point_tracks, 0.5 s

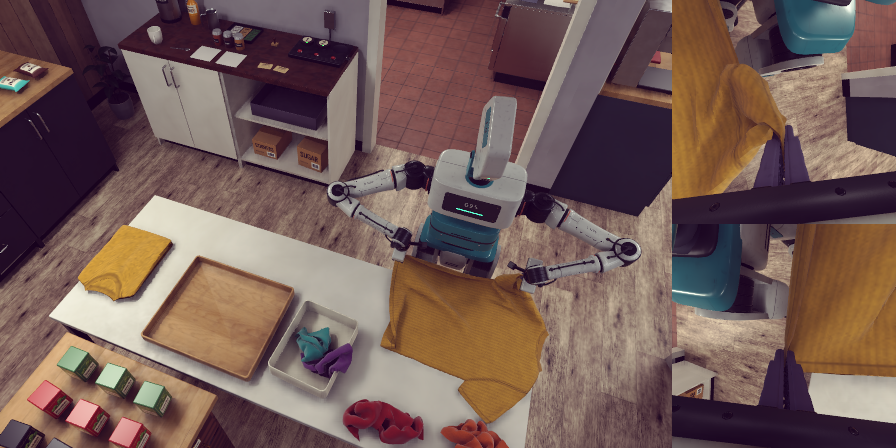R 287 134 2011, 14 33 93, -34 90 -26, 3. L 767 214 1893, 21 13 97, 30 -95 6, 3. Base. Camera 1721, -1 -64 -77
0: (401.1, 246.3, 1.899)
1: (402.1, 251.6, 2.014)
2: (400.5, 256.5, 2.008)
10: (529.0, 274.9, 1.777)
11: (524.2, 272.9, 1.894)
12: (522.6, 278.3, 1.892)
base: (0.000, 0.000, 0.000)

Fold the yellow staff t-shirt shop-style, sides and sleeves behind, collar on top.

0: (401.4, 245.3, 1.906)
1: (402.3, 251.0, 2.021)
2: (400.9, 255.2, 2.016)
10: (528.8, 273.4, 1.790)
11: (523.9, 271.5, 1.906)
12: (522.5, 276.1, 1.905)
